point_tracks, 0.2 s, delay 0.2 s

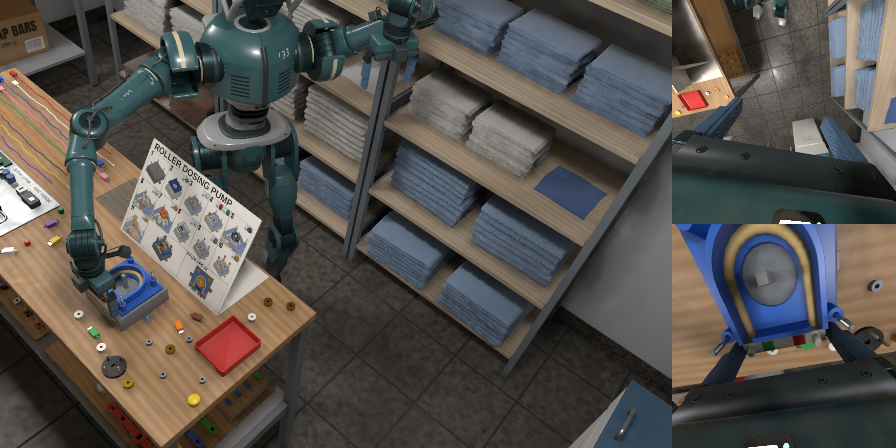R -591 185 1487, -12 67 73, 75 55 -37, 110. L 126 -361 1491, -13 68 72, 92 -20 35, 110. Base. Camera 2206, 12 -68 -72
0: (90.0, 267.6, 1.399)
1: (83.1, 282.0, 1.511)
2: (114.4, 312.9, 1.462)
10: (394.7, 35.6, 1.404)
11: (407.9, 76.0, 1.514)
12: (361.9, 82.1, 1.468)
base: (0.000, 0.000, 0.000)

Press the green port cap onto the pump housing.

0: (79.4, 237.1, 1.374)
1: (78.1, 251.7, 1.492)
2: (99.9, 287.1, 1.430)
10: (394.7, 35.6, 1.404)
11: (407.8, 76.0, 1.514)
12: (361.9, 82.1, 1.468)
